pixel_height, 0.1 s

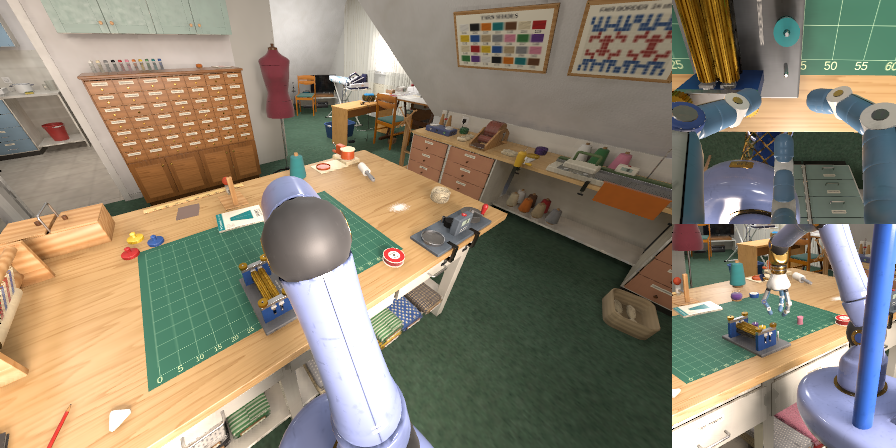R -121 546 497, 0 100 0, 100 0 10, 42, tips 0 -29 147, 25 15 146, -26 15 147. Camera 689, 0 60 80, 100 0 0

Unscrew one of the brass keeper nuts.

R292274143499519500501t500500500i500500500m501499500
